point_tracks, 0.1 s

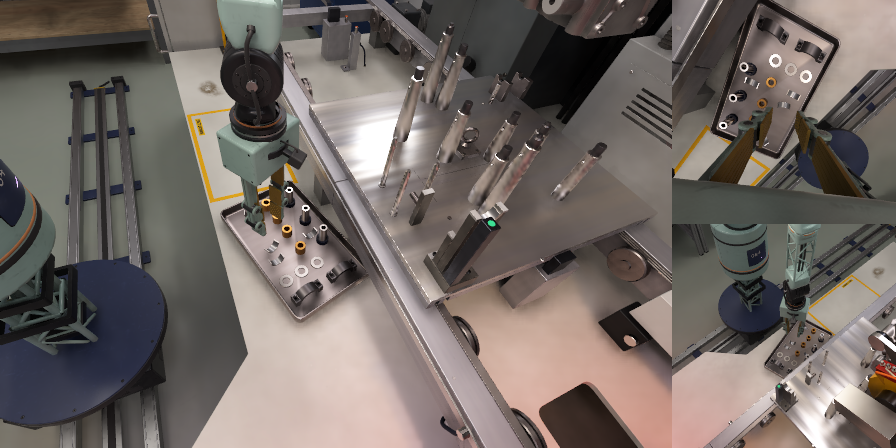R -149 -16 751, -10 61 78, -56 62 -55, 46. Base. Camera 727, 9 -61 -79
0: (263.1, 176.2, 0.657)
1: (276.7, 206.8, 0.769)
2: (256.3, 225.1, 0.733)
base: (0.000, 0.000, 0.000)

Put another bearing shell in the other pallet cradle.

0: (262.1, 189.7, 0.692)
1: (275.6, 216.9, 0.805)
2: (256.1, 235.1, 0.768)
